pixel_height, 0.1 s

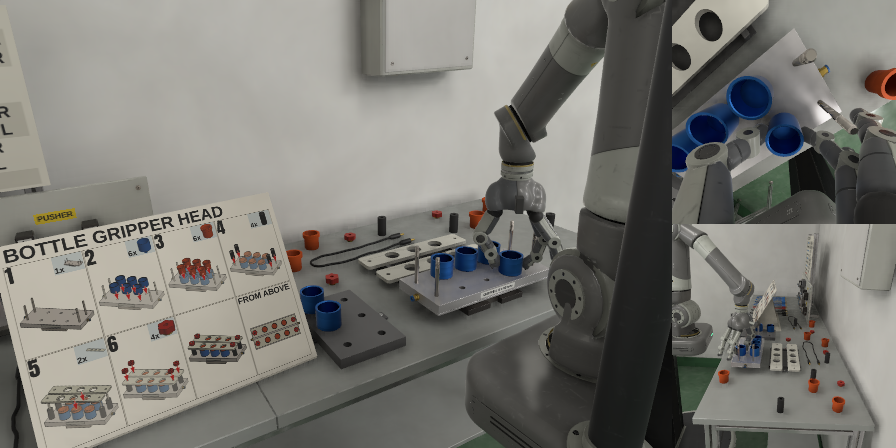R 345 447 938, 2 100 -1, 98 -2 -19, 38, tips 0 -31 175, 30 95 177, 0 30 177, -30 94 177. Base. Camera 524, -1 36 93, 100 4 0

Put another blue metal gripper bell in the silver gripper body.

R510258076499500500485t500528490i500500500m500456480r500500500 B500500500
